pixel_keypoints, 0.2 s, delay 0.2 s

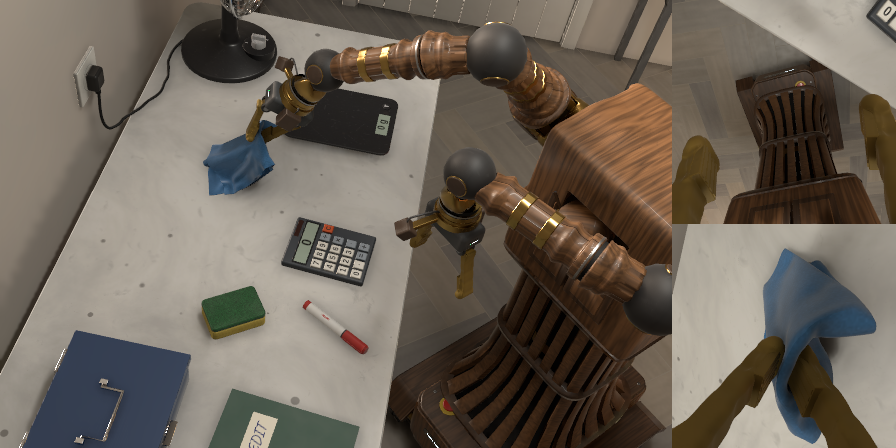R -146 -164 1565, -62 45 64, 79 36 50, 3. L 165 63 1330, -9 63 77, -56 -67 49, 100. Camera 1965, 10 -63 -77

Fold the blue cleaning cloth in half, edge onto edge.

R497351524449389521455397519 L619485500580520500628599500
